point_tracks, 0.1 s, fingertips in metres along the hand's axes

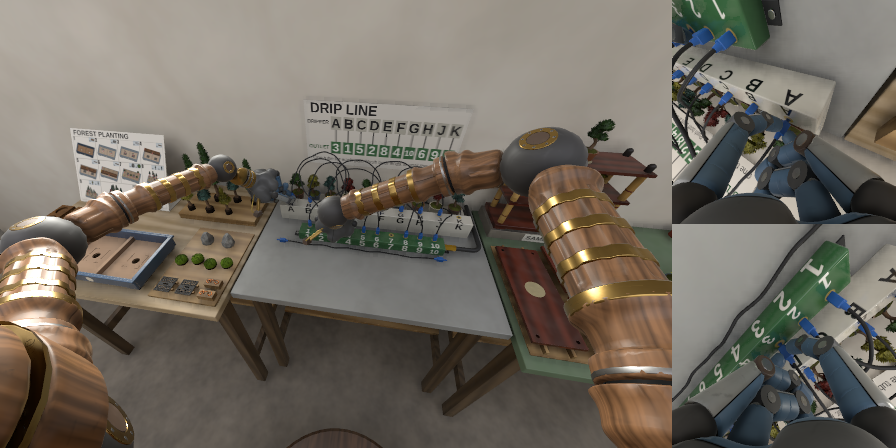R 3 5 930, 3 12 99, 14 -98 12, 0, tips 0 33 125, 17 1 178, 0 -27 67, -10 0 174. L -178 -108 1001, 59 21 78, -56 80 21, 0, tips 0 -32 124, 15 -1 176, 0 27 67, -13 -3 176. Base. Camera 700, 0 -73 -68
0: (334.7, 219.9, 0.811)
1: (335.5, 227.1, 0.929)
2: (336.3, 221.7, 0.931)
3 thumb: (0.000, 0.033, 0.125)
4 index: (0.017, 0.001, 0.178)
5 middle: (0.000, -0.027, 0.067)
6 ring: (-0.010, 0.000, 0.174)
10: (264.4, 185.0, 0.907)
11: (287.8, 197.2, 1.003)
12: (290.5, 193.0, 0.999)
13 thumb: (0.000, -0.032, 0.124)
14 index: (0.015, -0.001, 0.176)
15 middle: (0.000, 0.027, 0.067)
16 ring: (-0.013, -0.003, 0.176)
base: (0.000, 0.000, 0.000)

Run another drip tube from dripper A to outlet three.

0: (334.8, 220.1, 0.812)
1: (335.6, 227.3, 0.930)
2: (336.4, 221.9, 0.932)
3 thumb: (0.000, 0.035, 0.121)
4 index: (0.005, 0.000, 0.172)
5 middle: (0.001, 0.008, 0.026)
6 ring: (-0.001, -0.001, 0.169)
10: (264.6, 185.2, 0.908)
11: (288.0, 197.4, 1.004)
12: (290.7, 193.2, 1.000)
13 thumb: (0.000, -0.034, 0.121)
14 index: (0.021, -0.001, 0.176)
15 middle: (0.001, -0.008, 0.026)
16 ring: (-0.019, -0.003, 0.176)
